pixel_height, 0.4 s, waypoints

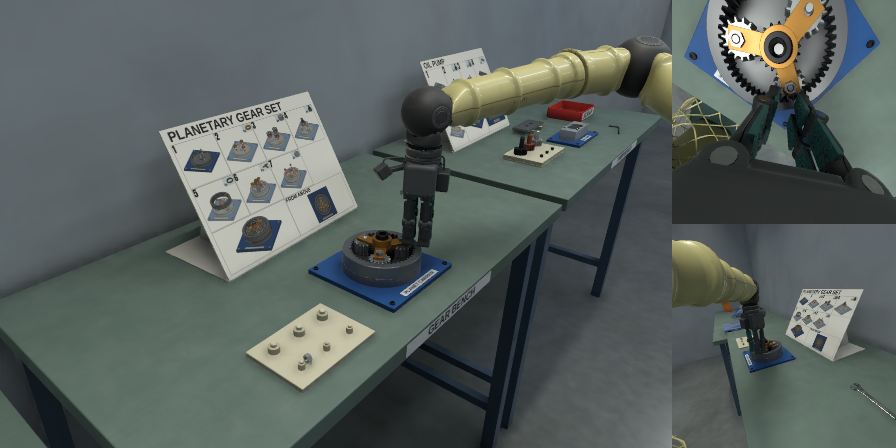R 154 450 874, 0 100 0, 27 0 96, 21. Base. Camera 530, 0 44 90, 100 0 0

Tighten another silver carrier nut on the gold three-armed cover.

R413227079500410499500 B500500500
